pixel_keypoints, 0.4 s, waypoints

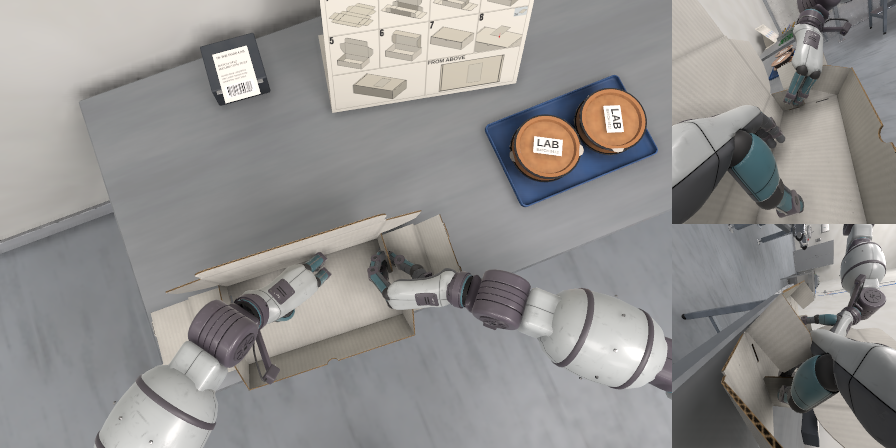R 107 77 1042, -34 -51 79, -91 39 -13, 0, tips 19 49 152, 31 67 154, 5 66 154. L -71 137 1027, 4 15 99, -70 71 -7, 93, tips 21 -1 153, 29 -115 154, 6 -115 154. Base. Camera 1079, 0 -18 -98

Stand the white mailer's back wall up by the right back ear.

R577609502554551501545557501t507523490i499485493m501492496 L457597502443631501485568502t500499500i500500500m500500500 B500500500
